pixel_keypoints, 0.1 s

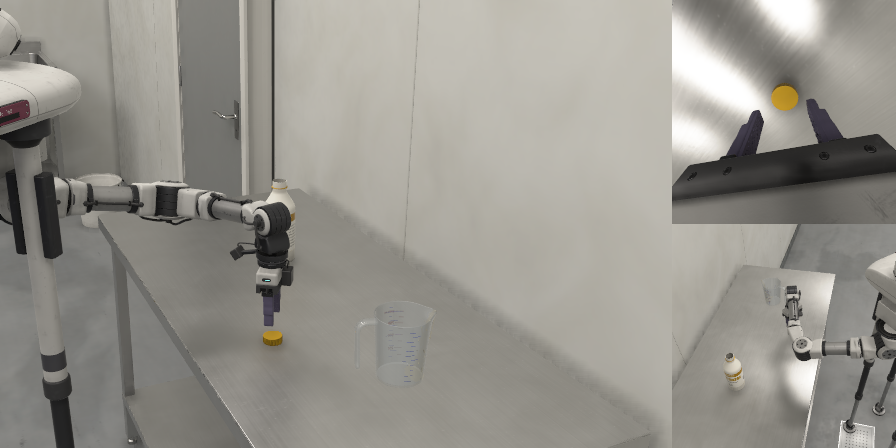R -142 199 1805, -3 94 35, 14 -34 93, 58. Camera 899, 3 -93 -35

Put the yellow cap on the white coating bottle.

R436565502432652501440625504
